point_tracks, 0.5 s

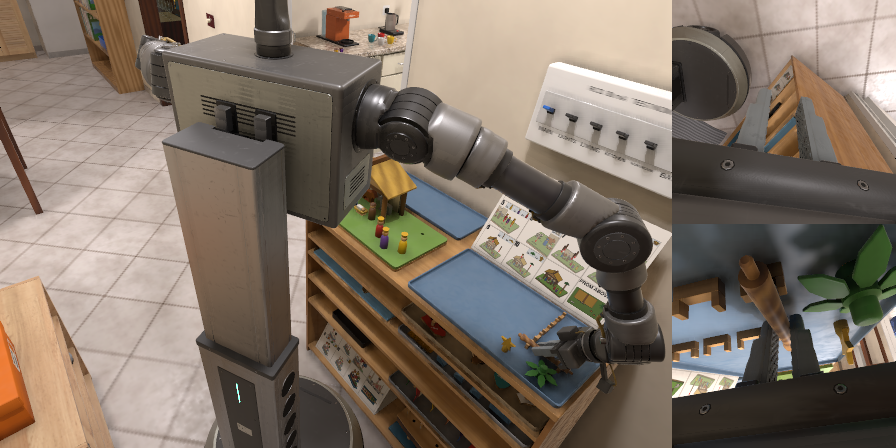R 499 305 1028, -42 30 86, -79 34 -51, 13. L -311 -185 1456, -3 80 60, 47 -51 72, 25. Base. Camera 862, 4 -80 -59
0: (585.3, 345.8, 0.925)
1: (543.2, 344.8, 1.036)
2: (535.9, 351.3, 1.020)
10: (241.5, 137.3, 1.384)
11: (248.9, 166.6, 1.472)
12: (240.8, 172.1, 1.440)
base: (0.000, 0.000, 0.000)

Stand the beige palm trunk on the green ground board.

0: (584.6, 328.5, 0.919)
1: (541.0, 331.1, 1.027)
2: (536.1, 334.1, 1.016)
10: (241.5, 137.3, 1.384)
11: (248.9, 166.6, 1.472)
12: (240.9, 172.1, 1.440)
